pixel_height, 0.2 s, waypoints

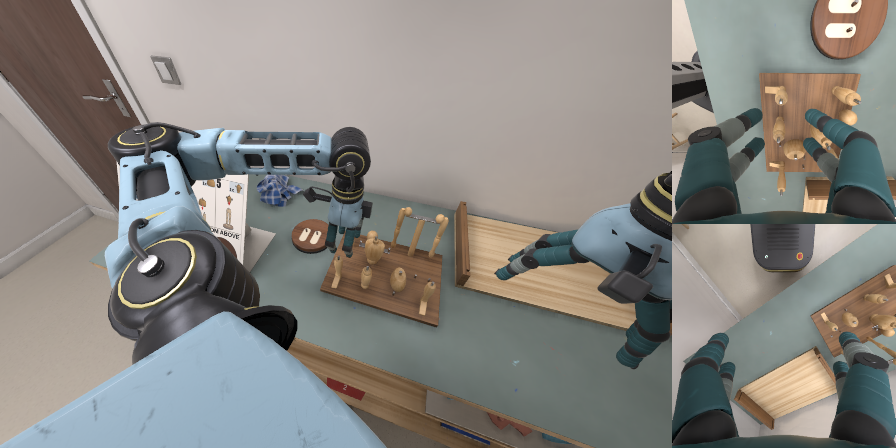R 278 282 145, 0 100 0, -62 0 78, 112, tips 19 -66 131, 19 66 131, -19 66 131, -19 -66 131. L 21 439 374, 0 100 0, 33 0 95, 43, tips 19 29 131, 19 -30 131, -19 -30 131, -19 31 132. Base. Head 52 46. Camera 607, 0 72 70, 100 0 0

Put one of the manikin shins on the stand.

R566299325 L344243156500500500501t500500500i500499500m500499500r500500499 B500500500 E500500
